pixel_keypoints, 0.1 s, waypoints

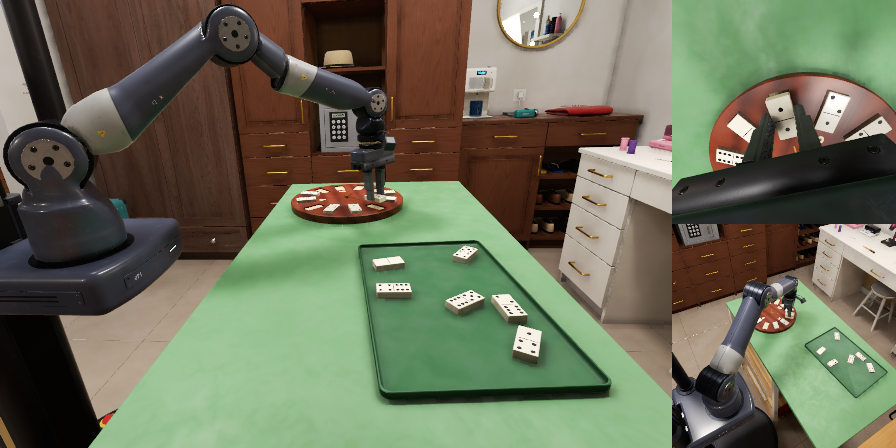R 102 -79 928, 11 93 35, -76 30 -58, 26. Base. Camera 316, -4 -93 -35

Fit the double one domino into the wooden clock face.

R535384506543450504533455509 B500500500
